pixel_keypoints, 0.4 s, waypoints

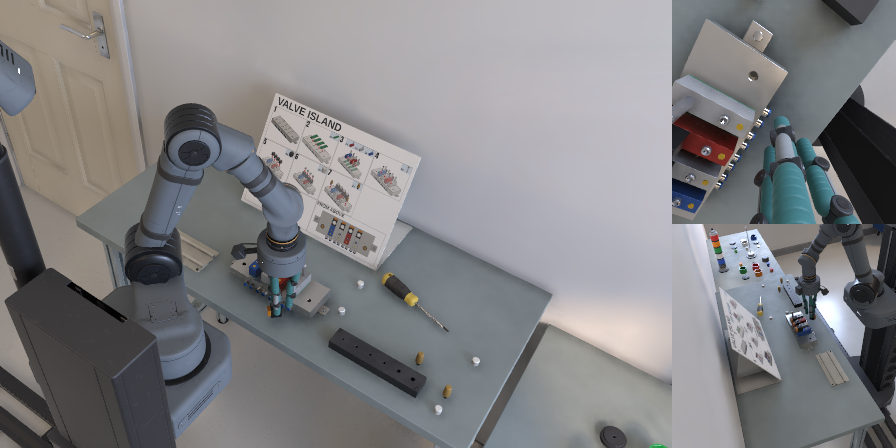R -124 175 1494, -8 72 69, 67 55 -49, 24. Base. Camera 2087, 7 -72 -69

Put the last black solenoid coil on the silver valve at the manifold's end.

R448534480444582483449600480 B500500500
